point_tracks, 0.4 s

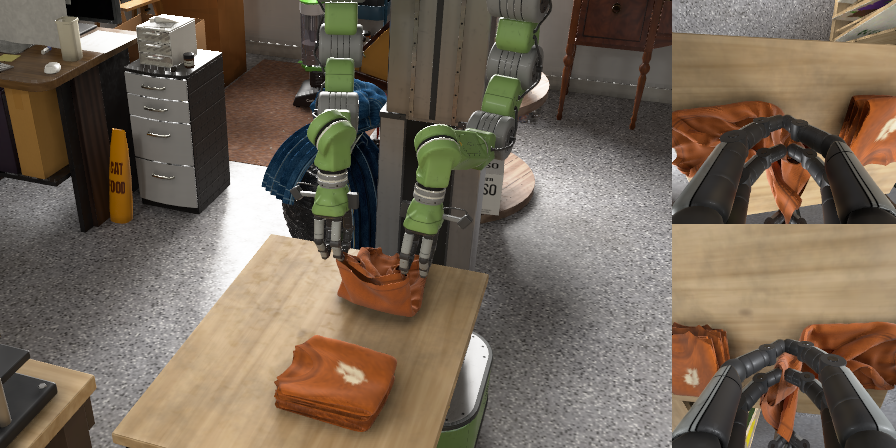R -4 59 1655, 2 93 37, 34 -35 87, 0, tips 18 -4 147, 18 5 148, -18 6 144, -18 -8 145. L 159 88 1612, -12 91 40, -32 35 -88, 0, tips 19 3 147, 18 -6 148, -18 -4 145, -18 11 147. Base. Camera 1024, 1 -86 -50
0: (332.0, 196.8, 1.611)
1: (331.3, 253.6, 1.646)
2: (334.6, 249.9, 1.664)
3: (0.018, -0.004, 0.147)
4: (0.018, 0.005, 0.148)
5: (-0.018, 0.006, 0.144)
6: (-0.018, -0.008, 0.145)
10: (424.6, 212.2, 1.564)
11: (413.2, 268.9, 1.604)
12: (415.6, 264.9, 1.621)
13: (0.019, 0.003, 0.147)
14: (0.018, -0.006, 0.148)
15: (-0.018, -0.004, 0.145)
16: (-0.018, 0.011, 0.147)
base: (0.000, 0.000, 0.000)

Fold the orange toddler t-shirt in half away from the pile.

0: (341.7, 174.8, 1.655)
1: (339.6, 231.6, 1.683)
2: (342.7, 228.7, 1.701)
3: (0.018, 0.023, 0.128)
4: (0.018, -0.035, 0.118)
5: (-0.018, -0.026, 0.123)
6: (-0.018, 0.025, 0.123)
10: (431.8, 190.0, 1.609)
11: (420.2, 246.7, 1.641)
12: (422.3, 243.6, 1.659)
13: (0.019, -0.026, 0.128)
14: (0.018, 0.034, 0.119)
15: (-0.018, 0.031, 0.121)
16: (-0.018, -0.027, 0.122)
